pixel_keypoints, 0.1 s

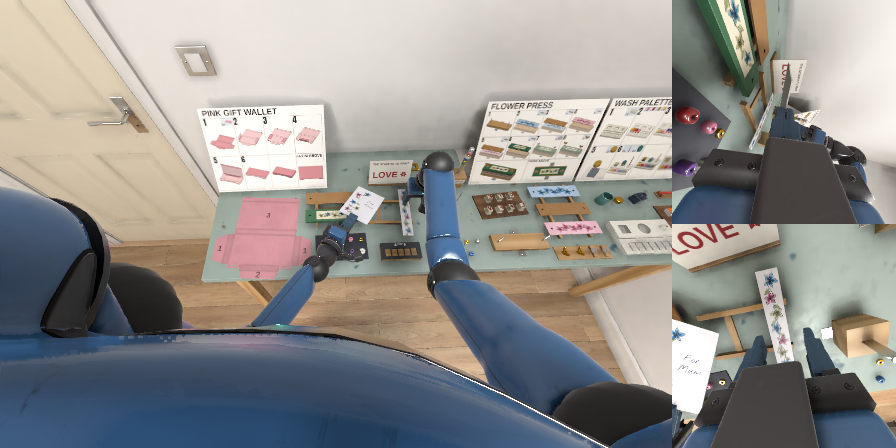R 269 -81 909, 0 33 94, 100 2 0, 54. L 54 -18 866, 50 -64 59, 10 -63 -77, 1. Base. Head 13 61. Camera 844, 0 -49 -87

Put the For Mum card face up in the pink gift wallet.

R588439501 L486528498508491499507494490 B500500500 E500500
